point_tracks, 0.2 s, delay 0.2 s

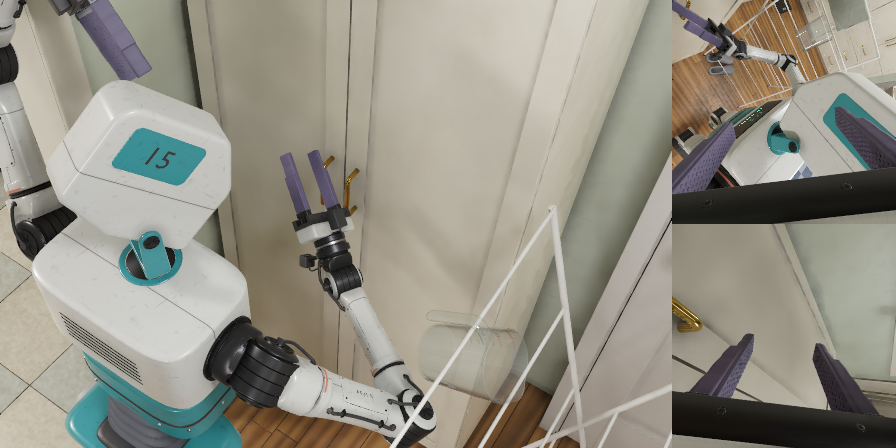R -69 -130 1631, -33 -94 9, -59 13 -80, 76. L -311 -234 1253, 51 81 29, 39 8 -92, 128. Camera 2370, 2 -63 -78
0: (319.8, 214.2, 1.620)
1: (314.9, 156.0, 1.669)
2: (284.7, 159.3, 1.592)
10: (85.2, 0.2, 1.218)
11: (140.3, 65.5, 1.185)
12: (124.6, 73.9, 1.321)

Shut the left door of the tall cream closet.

done
